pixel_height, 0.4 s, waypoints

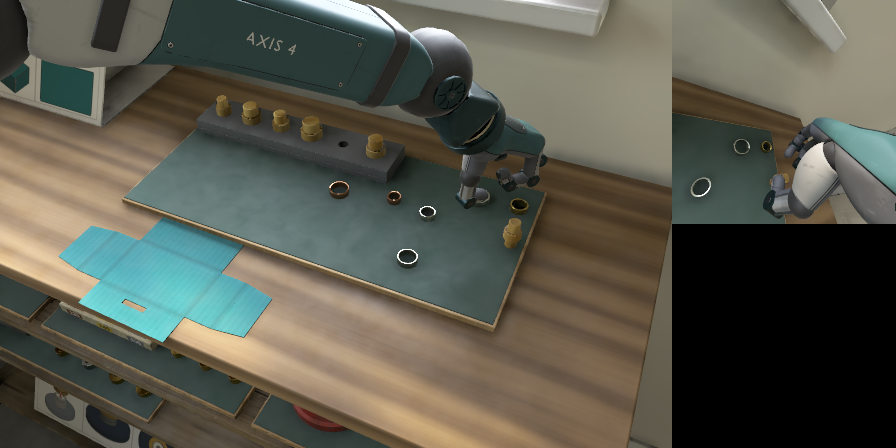R 161 510 543, -1 100 0, 91 1 41, 17, tips 17 24 107, 17 70 108, 6 44 74. Camera 584, -4 71 71, 100 5 0

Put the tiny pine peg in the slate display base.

R518213065500504499501t499499499i500499500m500500500
